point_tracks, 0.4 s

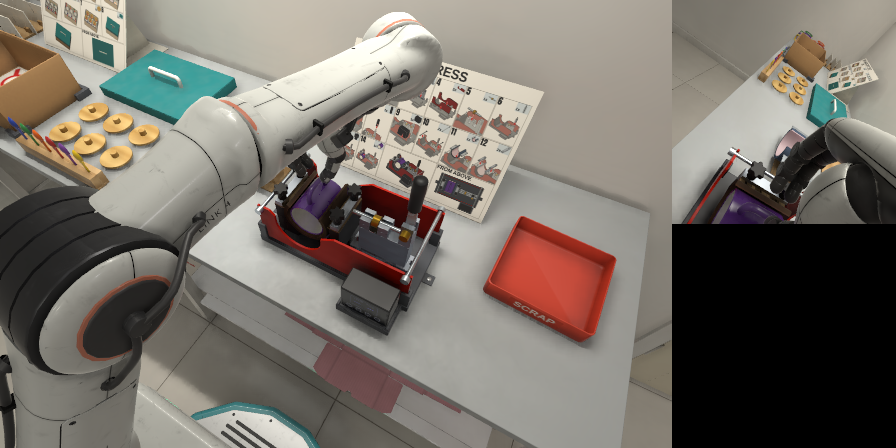R -40 -103 722, 1 58 81, -84 -44 33, 26, tips 22 44 175, 33 91 177, 9 91 177, -14 57 93, -30 55 84. Base. Camera 730, -2 -58 -81
0: (309.7, 117.1, 0.625)
1: (324.1, 173.2, 0.715)
2: (304.0, 163.5, 0.730)
3: (0.022, 0.044, 0.175)
4: (0.033, 0.091, 0.177)
5: (0.009, 0.091, 0.177)
6: (-0.014, 0.057, 0.093)
7: (-0.030, 0.055, 0.084)
base: (0.000, 0.000, 0.000)

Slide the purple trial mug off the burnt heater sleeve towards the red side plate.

0: (310.6, 125.1, 0.637)
1: (326.8, 180.4, 0.725)
2: (302.8, 168.6, 0.744)
3: (0.021, 0.037, 0.177)
4: (0.034, 0.095, 0.178)
5: (0.009, 0.095, 0.178)
6: (-0.014, 0.057, 0.094)
